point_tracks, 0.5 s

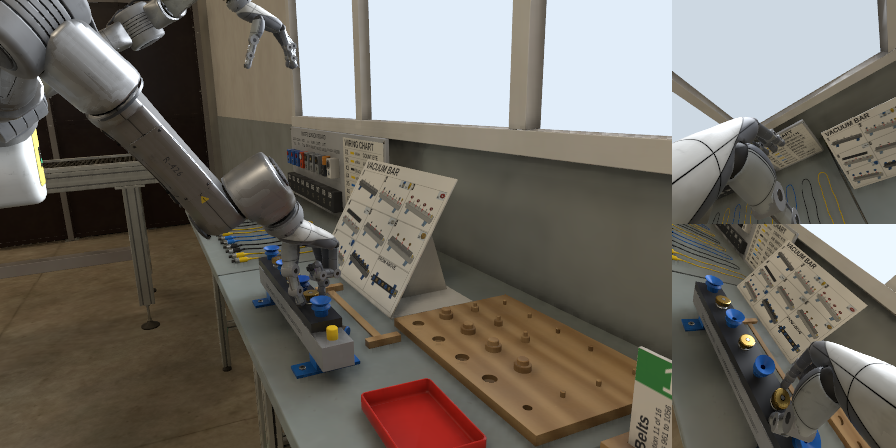R -43 118 867, 5 97 23, 66 -21 73, 21, tips 14 24 134, 16 77 135, 7 47 80, -11 44 71. L -163 -405 1277, 5 97 24, -84 17 -51, 104, tips 9 10 133, 25 -112 135, 6 -113 135, -11 -113 131. Camera 415, -5 -97 -24
0: (305.3, 223.8, 0.839)
1: (301.4, 295.8, 0.852)
2: (318.2, 288.3, 0.882)
3: (0.014, 0.024, 0.134)
4: (0.016, 0.077, 0.135)
5: (0.007, 0.047, 0.080)
6: (-0.011, 0.044, 0.071)
10: (266.6, 10.9, 1.248)
11: (247.4, 62.1, 1.246)
12: (292.0, 61.8, 1.309)
13: (0.009, 0.010, 0.133)
14: (0.025, -0.112, 0.135)
15: (0.006, -0.113, 0.135)
16: (-0.011, -0.113, 0.131)

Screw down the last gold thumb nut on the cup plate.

0: (305.7, 224.2, 0.836)
1: (304.3, 296.8, 0.847)
2: (316.5, 288.1, 0.883)
4: (0.016, 0.076, 0.135)
5: (0.007, 0.047, 0.079)
10: (266.5, 10.9, 1.249)
11: (247.4, 62.1, 1.246)
12: (292.0, 61.9, 1.310)
